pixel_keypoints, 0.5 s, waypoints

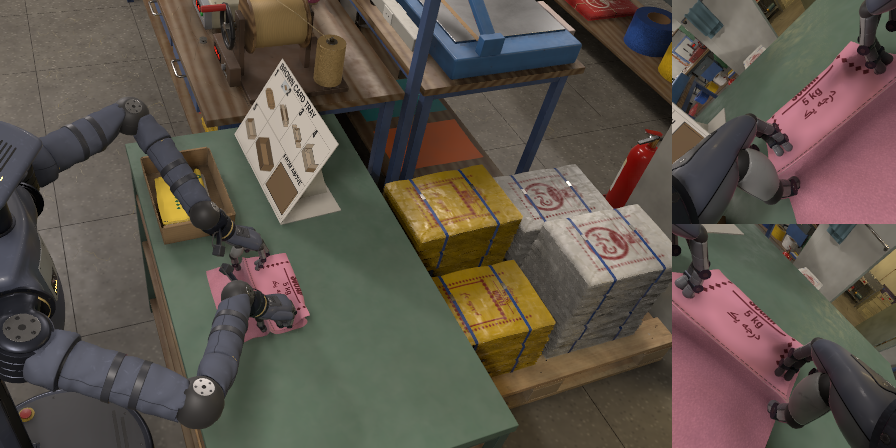R -154 247 1715, -9 67 74, 85 -33 41, 33, tips 15 18 124, 24 66 126, 6 68 125, -10 40 66, -21 39 60. L -232 110 1836, -8 70 71, -96 13 -23, 35, tips 14 -18 124, 24 -68 125, 6 -69 125, -10 -41 66, -22 -39 59. Base. Camera 2270, 11 -69 -72

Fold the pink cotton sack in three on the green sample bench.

R442604505434651506447643502t500508500i500488500m500491500r500500500l500500501 L415515504409562505423559503t501493500i500510500m500509500r500500500l500500500 B500500500
